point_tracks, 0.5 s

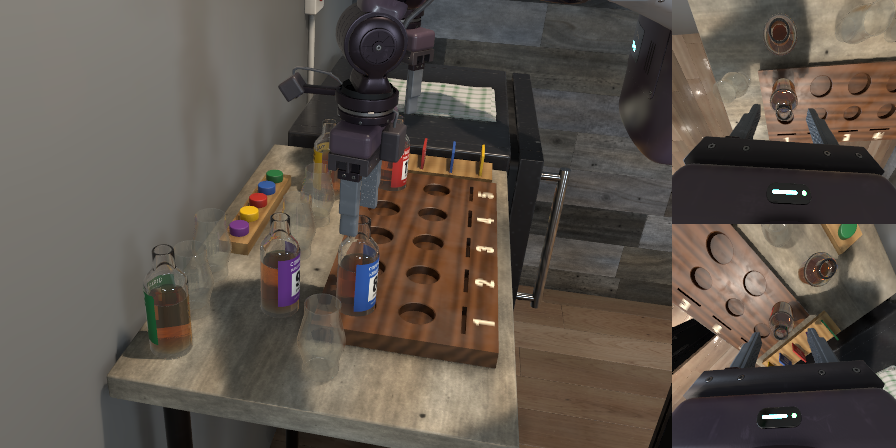R 96 -206 1141, -4 87 48, -64 -39 66, 66. L 28 -16 834, -4 87 49, 34 -45 83, 66. Base. Camera 1414, 4 -87 -49
0: (399.4, 24.5, 1.083)
1: (411.9, 105.6, 1.113)
2: (375.2, 91.1, 1.169)
10: (364.7, 115.6, 0.775)
11: (369.1, 195.0, 0.869)
12: (346.6, 226.0, 0.798)
base: (0.000, 0.000, 0.000)

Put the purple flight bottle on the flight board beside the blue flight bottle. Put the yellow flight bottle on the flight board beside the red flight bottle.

0: (383.6, 20.1, 1.080)
1: (402.6, 99.2, 1.121)
2: (355.1, 89.4, 1.156)
10: (346.0, 99.1, 0.771)
11: (351.9, 180.4, 0.866)
12: (329.6, 210.7, 0.794)
